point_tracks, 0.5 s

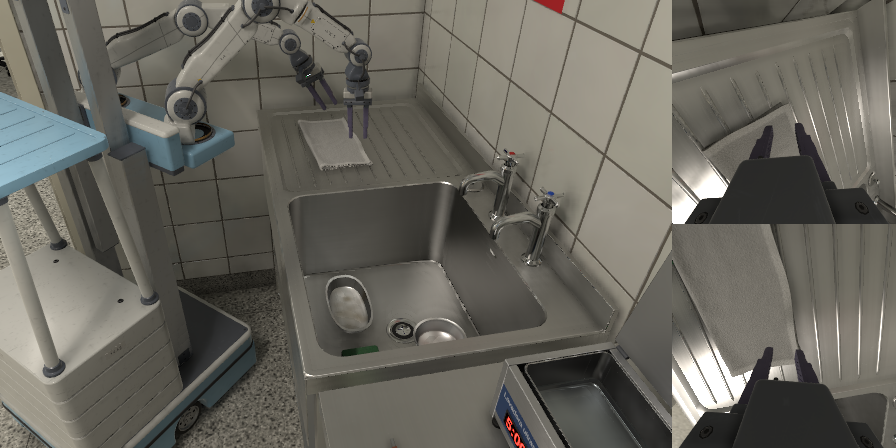R 67 -272 1582, 3 82 57, 100 3 -9, 32. L -24 -406 1770, 50 66 56, 86 -34 -37, 31. Camera 1690, 1 -81 -59
0: (357.0, 94.7, 1.513)
1: (348.6, 132.8, 1.584)
2: (365.7, 133.0, 1.580)
10: (309.1, 73.3, 1.703)
11: (334.4, 99.2, 1.760)
12: (321.3, 105.8, 1.779)

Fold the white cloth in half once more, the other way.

0: (350.4, 80.7, 1.573)
1: (344.4, 117.3, 1.650)
2: (359.2, 119.6, 1.628)
10: (298.3, 69.8, 1.698)
11: (323.3, 98.1, 1.745)
12: (311.8, 101.6, 1.778)
